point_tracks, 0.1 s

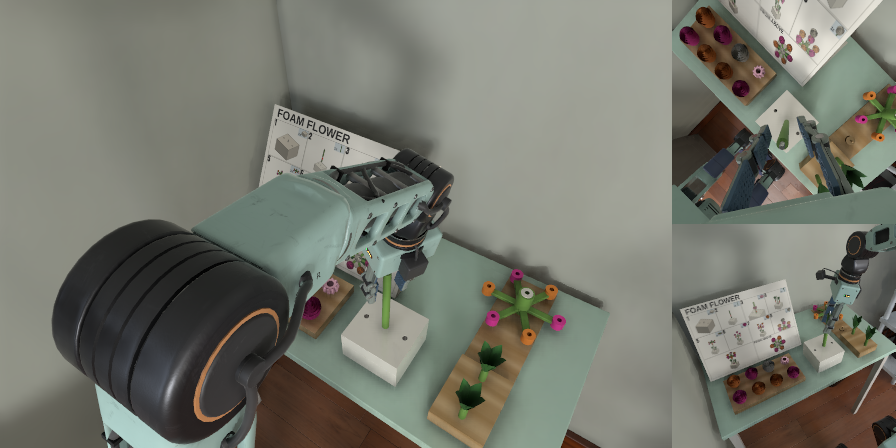R 84 103 772, -3 53 85, 91 -34 24, 48. Base. Camera 842, -6 -68 -73
0: (395.3, 250.5, 0.670)
1: (367.3, 292.4, 0.764)
2: (402.9, 277.2, 0.780)
base: (0.000, 0.000, 0.000)

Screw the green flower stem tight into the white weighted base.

0: (390.1, 242.1, 0.679)
1: (368.6, 295.0, 0.760)
2: (401.8, 276.5, 0.782)
